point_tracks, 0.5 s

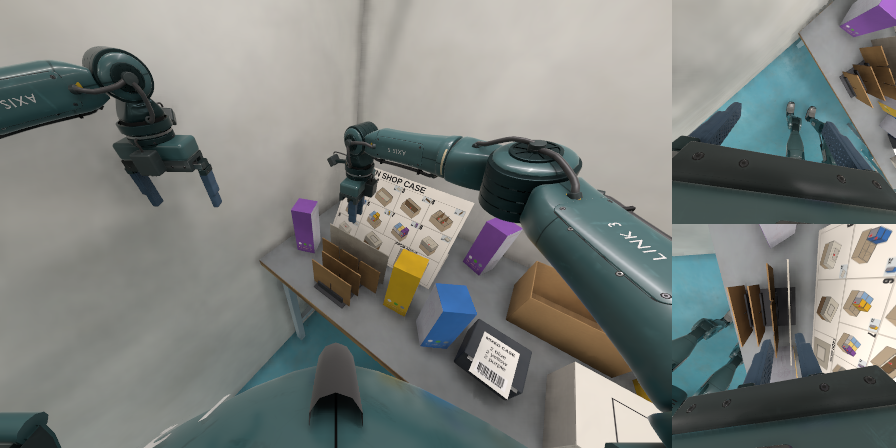R 55 -28 622, 0 75 66, 49 -57 66, 30. L -299 -49 447, -1 75 66, 100 1 0, 110. Base. Head 0 42. Camera 648, 0 -74 -67
0: (357.8, 174.3, 0.543)
1: (350.6, 218.1, 0.606)
2: (358.5, 208.3, 0.639)
10: (152.9, 138.4, 0.367)
11: (217.5, 198.9, 0.447)
12: (152.4, 198.0, 0.447)
base: (0.000, 0.000, 0.000)
head: (0.000, 0.731)

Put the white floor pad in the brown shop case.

0: (354.9, 178.1, 0.566)
1: (347.0, 219.2, 0.631)
2: (357.3, 210.6, 0.661)
10: (152.9, 138.4, 0.367)
11: (217.4, 198.9, 0.447)
12: (152.4, 198.1, 0.447)
head: (0.002, 0.731)
